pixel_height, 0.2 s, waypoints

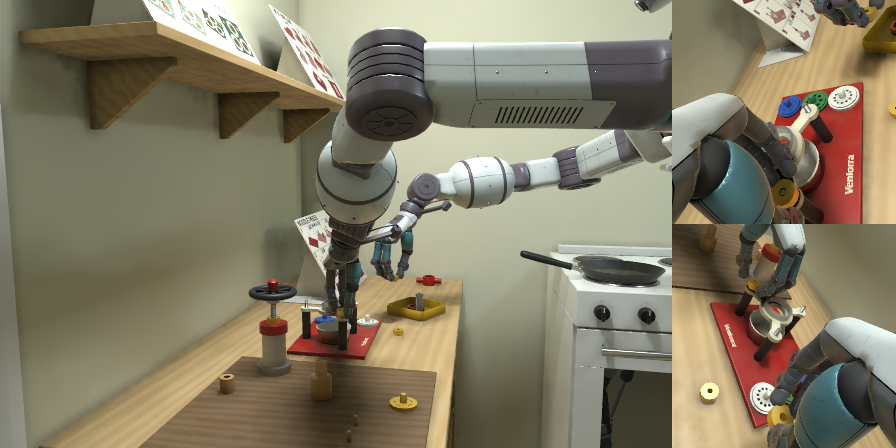R 157 313 1486, 0 100 0, -86 0 -51, 17, tips 21 39 153, 33 77 154, 8 75 154. L 15 343 1249, 1 100 -1, 36 -1 -93, 32, tips 21 -32 153, 34 -84 155, 9 -84 154. Base. Camera 457, 0 12 99, 100 1 0

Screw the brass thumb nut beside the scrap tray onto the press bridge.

R393272144500500500485t501512497i499493497m501496498 L342306114500472501501t500500500m500500500 B500500500
